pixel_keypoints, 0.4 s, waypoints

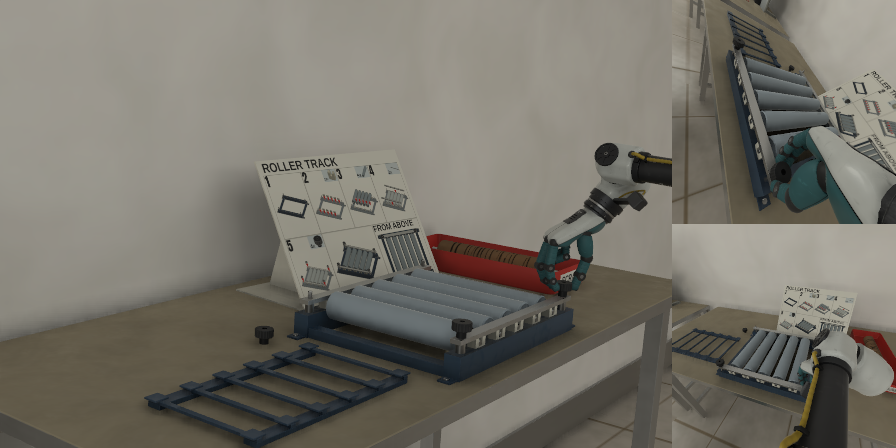R 415 108 1848, -4 98 19, -99 -2 -11, 23, tips 16 28 124, 24 65 125, 7 67 125, -10 41 57, -21 40 52. Base. Camera 532, 5 -98 -19

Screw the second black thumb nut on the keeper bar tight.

R732490500734589496718585504t504537483i497479492m498478490r500502499l500501499 B500500500
